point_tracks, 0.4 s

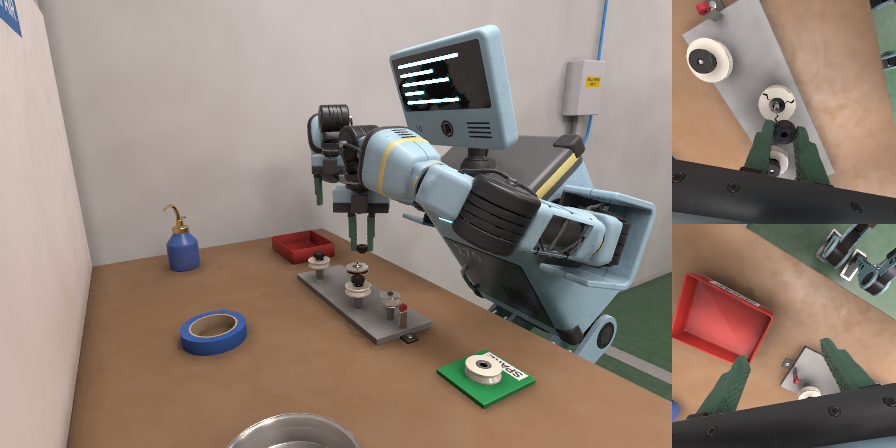R 0 -59 1044, 3 97 26, 94 6 -34, 80. L 54 43 835, 3 97 26, 98 2 -17, 23. Base. Camera 1223, -3 -97 -26
0: (333.6, 153.8, 1.013)
1: (317.2, 199.4, 1.061)
2: (353.1, 201.2, 1.027)
10: (360.4, 186.7, 0.804)
11: (371.4, 243.8, 0.832)
12: (350.8, 243.3, 0.839)
base: (0.000, 0.000, 0.000)

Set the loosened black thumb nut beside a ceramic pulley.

0: (333.6, 153.4, 1.012)
1: (317.2, 199.0, 1.061)
2: (353.1, 200.8, 1.026)
10: (366.3, 187.9, 0.789)
11: (374.6, 246.5, 0.813)
12: (358.9, 245.0, 0.826)
